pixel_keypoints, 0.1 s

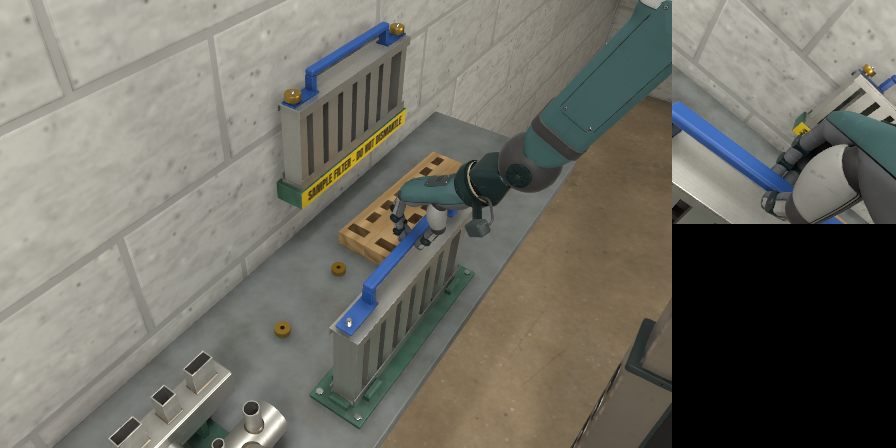R 118 21 884, -11 71 70, -78 -50 38, 13, tips 15 34 124, 21 61 125, 4 62 125. Base. Camera 844, 0 -74 -67

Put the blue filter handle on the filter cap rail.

R591435505580528507569518502t503519493i499486495m499495499 B500500500
